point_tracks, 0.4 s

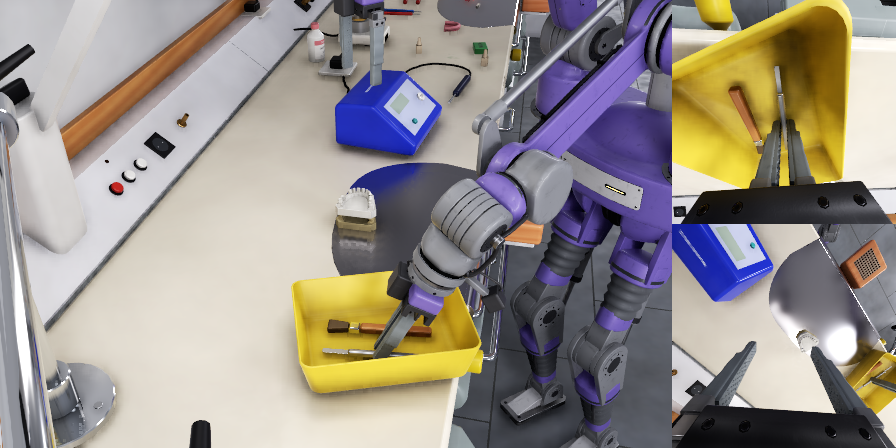R 42 -260 1158, 3 82 56, 50 48 -72, 80. L 63 167 926, -39 73 57, -13 56 -82, 8. Camera 682, -3 -82 -56
0: (359.3, -4.5, 1.091)
1: (344.9, 58.8, 1.194)
2: (376.4, 77.5, 1.122)
10: (423.0, 286.9, 0.858)
11: (380.9, 354.7, 0.914)
12: (382.5, 340.1, 0.937)

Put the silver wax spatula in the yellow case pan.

0: (359.2, -4.3, 1.090)
1: (344.9, 58.9, 1.194)
2: (376.4, 77.6, 1.122)
10: (422.9, 287.5, 0.858)
11: (380.4, 359.5, 0.908)
12: (382.9, 336.6, 0.944)
